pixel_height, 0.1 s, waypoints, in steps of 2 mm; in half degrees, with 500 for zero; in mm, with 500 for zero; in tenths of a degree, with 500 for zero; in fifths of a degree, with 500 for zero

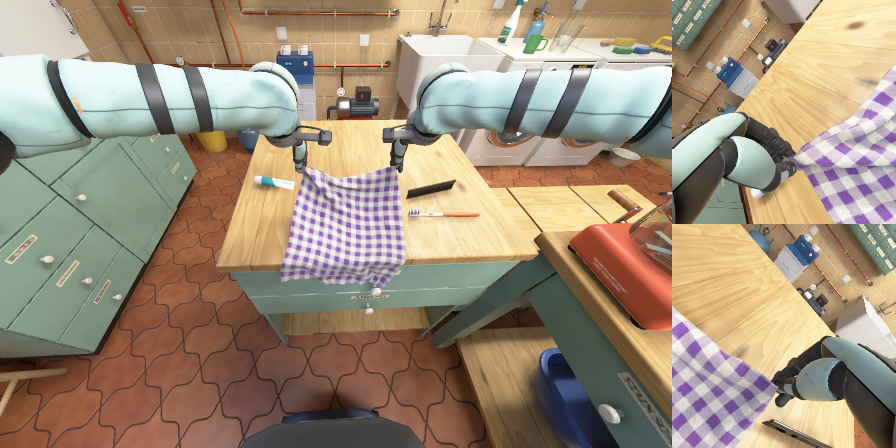R 143 310 433, 0 100 -5, -6 5 100, 0, tips 11 47 102, 19 42 105, 3 36 104. L -76 309 421, 0 100 -4, -2 -4 -100, 0, tips 11 -40 101, 19 -49 105, 4 -50 104. Base. Head -3 34. Camera 1244, 1 76 64, 100 -1 0

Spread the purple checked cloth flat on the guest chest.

R394168463500500500500t505516491i497482490m501494496 L300170463500500500501t504486493i498514494m500506498 B501500500 E500501
